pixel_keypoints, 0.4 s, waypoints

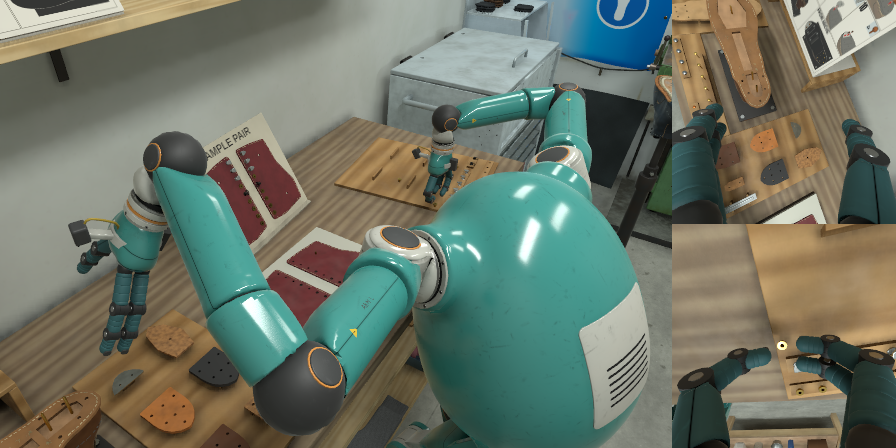R 276 -73 1393, 0 81 58, 56 -48 68, 24, tips 0 -21 130, 12 20 131, -12 20 130. L -319 105 678, -54 77 33, -55 -63 55, 126, tips 0 75 145, 12 -74 147, -12 -74 147. Base. Camera 1611, 0 -81 -58

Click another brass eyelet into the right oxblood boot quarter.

R602407504594468506600459502t500501499i500500500m500500500 B500500500
